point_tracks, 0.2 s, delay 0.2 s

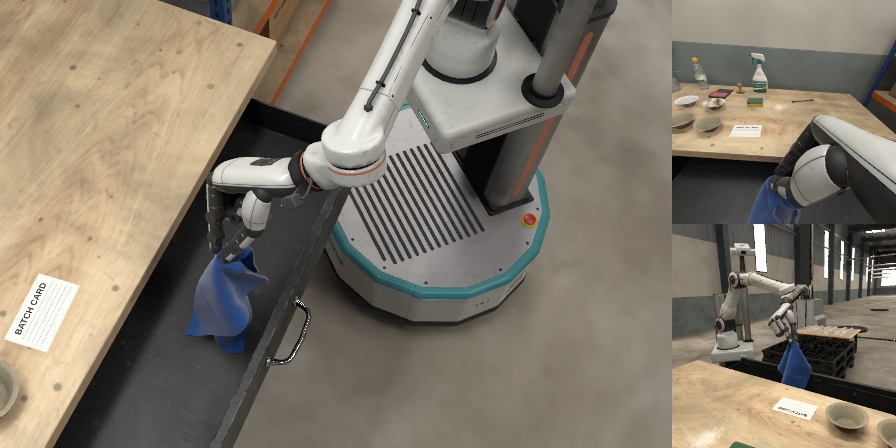R -182 33 1343, -35 77 53, -81 -53 25, 0, tips 24 51 177, 24 72 178, 9 64 89, -14 61 79, -31 59 72. Camera 2239, 6 -49 -87
0: (242.2, 183.3, 1.279)
1: (225.0, 247.2, 1.340)
2: (215.2, 240.4, 1.345)
3: (0.024, 0.051, 0.177)
4: (0.024, 0.072, 0.178)
5: (0.009, 0.064, 0.089)
6: (-0.014, 0.061, 0.079)
7: (-0.031, 0.059, 0.072)

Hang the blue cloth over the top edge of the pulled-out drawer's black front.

0: (250.6, 187.8, 1.276)
1: (233.0, 251.6, 1.338)
2: (223.1, 244.7, 1.343)
3: (0.024, 0.080, 0.166)
4: (0.029, 0.045, 0.166)
7: (-0.030, 0.059, 0.072)
